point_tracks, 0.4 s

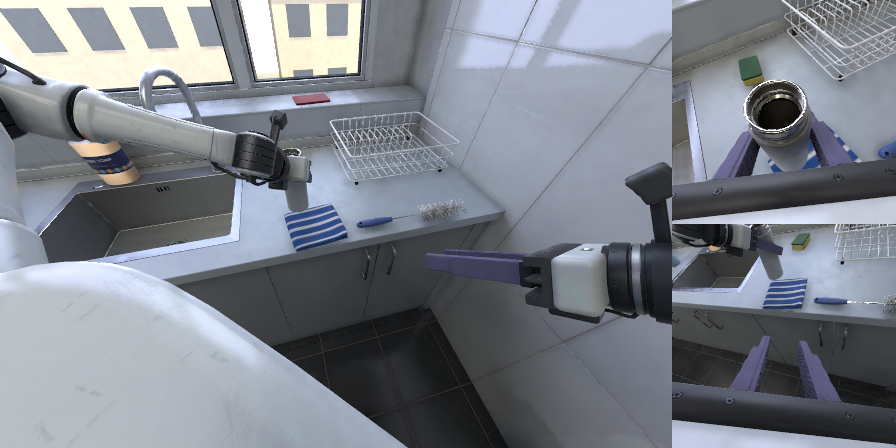R 169 56 350, -55 4 83, 83 -5 55, 41. L -110 -130 619, 8 -8 99, 99 9 -7, 61. Camera 500, 0 -70 -72
0: (546.0, 268.6, 0.250)
1: (431.9, 261.6, 0.333)
2: (453.8, 256.2, 0.367)
10: (281.3, 169.0, 0.499)
11: (309.6, 177.1, 0.616)
12: (280.9, 175.0, 0.622)

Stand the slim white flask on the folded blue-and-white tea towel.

0: (520.7, 249.8, 0.293)
1: (427.1, 239.8, 0.382)
2: (448.1, 246.4, 0.411)
10: (300.7, 187.5, 0.496)
11: (324.3, 192.0, 0.612)
12: (299.0, 189.7, 0.619)
